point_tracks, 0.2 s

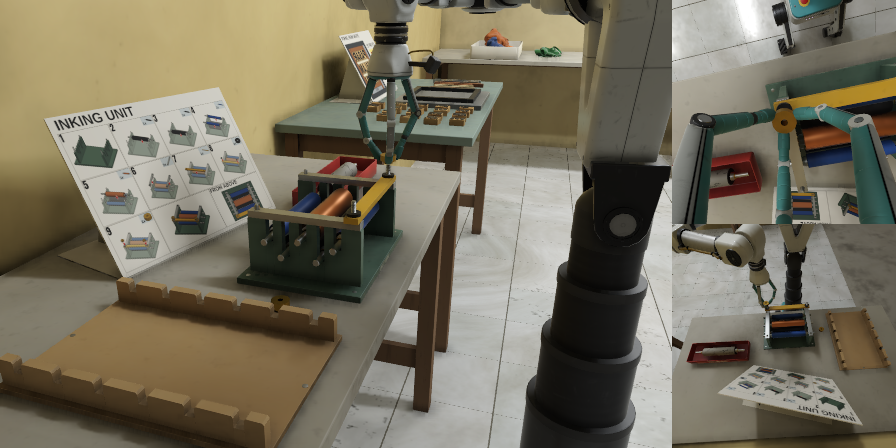R 98 -130 1093, 1 93 37, -88 18 -45, 23, tips 0 -18 199, 17 9 199, -14 8 199. Camera 457, 0 -93 -37
0: (388.5, 89.8, 1.048)
1: (396.1, 152.8, 1.102)
2: (377.2, 155.8, 1.083)
3: (0.000, -0.018, 0.199)
4: (0.017, 0.009, 0.199)
5: (-0.014, 0.008, 0.199)

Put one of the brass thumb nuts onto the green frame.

0: (389.2, 90.7, 1.048)
1: (393.6, 154.1, 1.099)
2: (381.2, 156.1, 1.086)
3: (0.000, 0.001, 0.193)
4: (-0.006, -0.006, 0.190)
5: (0.008, -0.007, 0.189)
